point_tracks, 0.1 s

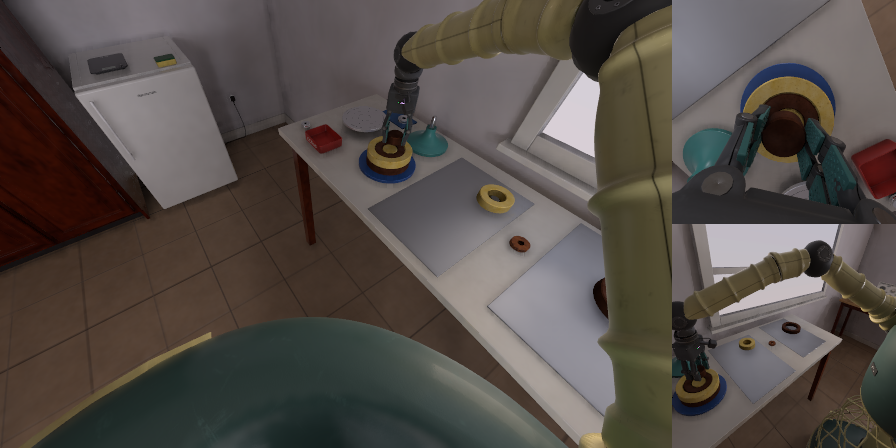R 189 -283 831, 0 62 78, -96 -21 17, 47. Camera 601, 0 -62 -79
0: (401.9, 96.3, 0.737)
1: (405.0, 135.8, 0.825)
2: (383.9, 132.6, 0.837)

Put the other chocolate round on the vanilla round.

0: (398.2, 99.3, 0.750)
1: (400.1, 137.5, 0.839)
2: (382.4, 134.7, 0.849)
